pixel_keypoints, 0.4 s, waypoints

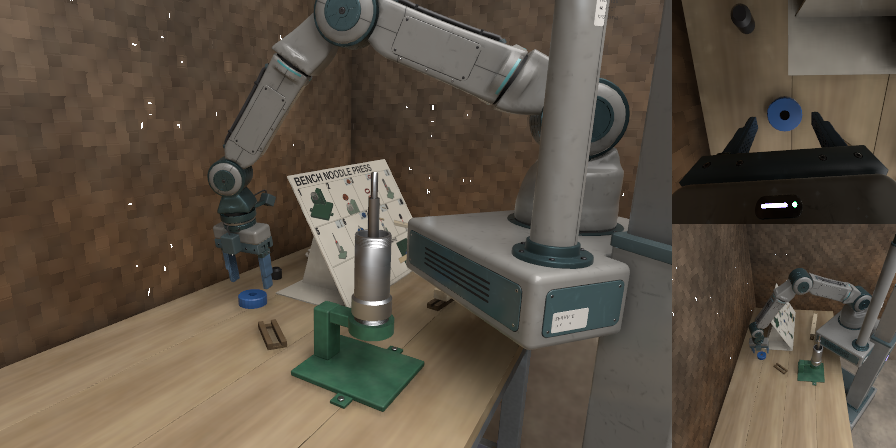R -177 113 940, 9 92 38, 87 11 -48, 77. Base. Camera 390, 0 -97 -24

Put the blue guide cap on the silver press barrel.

R405523507 B500500500
